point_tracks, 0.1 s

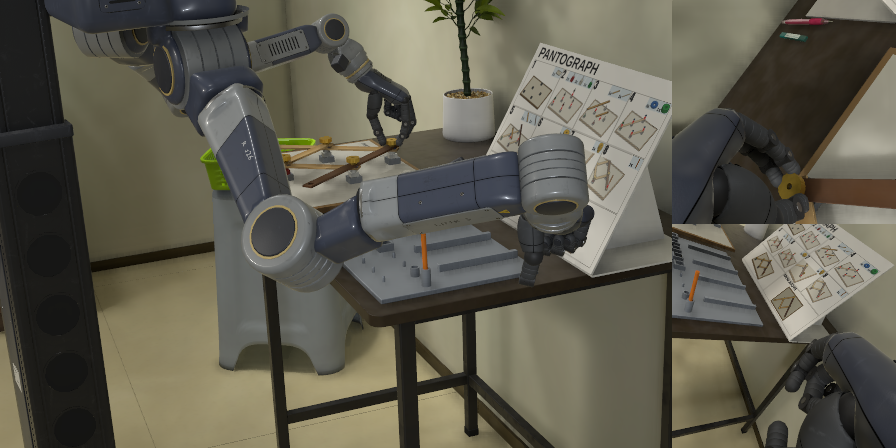R 233 52 1322, -2 80 59, 32 -56 77, 16, tips 18 25 107, 17 69 107, 6 43 74, -10 40 66, -22 39 60. L 109 -169 2190, 6 94 33, -100 3 9, 15, tips 19 -31 124, 23 -62 126, 5 -60 125, -10 -43 56, -22 -42 51. Base. Camera 629, -6 -94 -33
0: (545.4, 183.0, 1.251)
1: (529.1, 275.9, 1.309)
2: (534.7, 258.1, 1.336)
3: (0.018, 0.025, 0.107)
4: (0.017, 0.069, 0.107)
5: (0.006, 0.043, 0.074)
6: (-0.010, 0.040, 0.066)
7: (-0.022, 0.039, 0.060)
10: (387.9, 76.4, 2.150)
11: (381.5, 137.2, 2.192)
12: (399.6, 136.5, 2.189)
13: (0.019, -0.031, 0.124)
14: (0.023, -0.062, 0.126)
15: (0.005, -0.060, 0.125)
16: (-0.010, -0.043, 0.056)
17: (-0.022, -0.042, 0.051)
base: (0.000, 0.000, 0.000)

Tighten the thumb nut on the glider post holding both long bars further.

0: (545.4, 182.9, 1.251)
1: (529.1, 275.9, 1.309)
2: (534.7, 257.9, 1.336)
4: (0.017, 0.068, 0.108)
6: (-0.010, 0.040, 0.065)
7: (-0.021, 0.039, 0.060)
10: (388.1, 76.3, 2.150)
11: (385.5, 137.0, 2.191)
12: (395.8, 136.6, 2.189)
13: (0.011, -0.058, 0.113)
14: (0.021, -0.043, 0.119)
15: (0.005, -0.049, 0.120)
16: (-0.010, -0.042, 0.056)
17: (-0.021, -0.041, 0.051)
